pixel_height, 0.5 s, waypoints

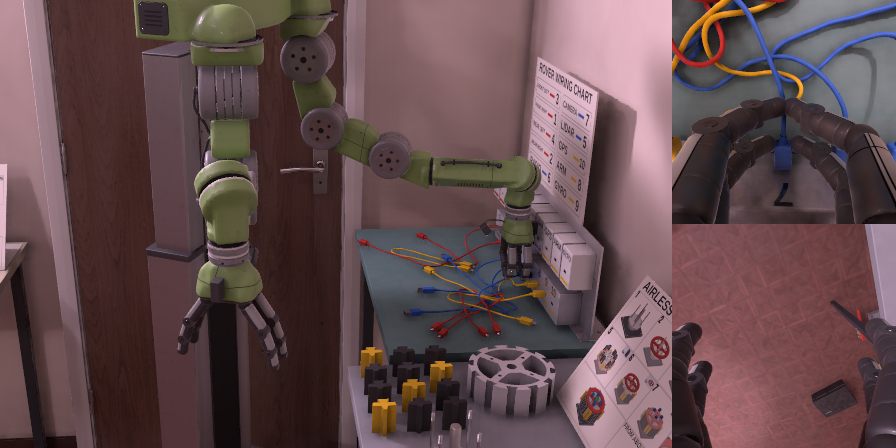R -153 653 1142, 0 100 0, 96 0 -29, 126, tips 18 -74 147, 18 74 147, -18 74 147, -18 -74 147. L 442 868 1890, 2 100 0, -9 0 100, 0, tips 18 6 145, 18 -5 145, -18 -14 146, -18 14 147. Base. Camera 918, 0 37 93, 100 -1 0

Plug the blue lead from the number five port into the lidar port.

R231347265500500500500 L512272051500500500521t500512501i500487502m500496501r500505500 B500500500
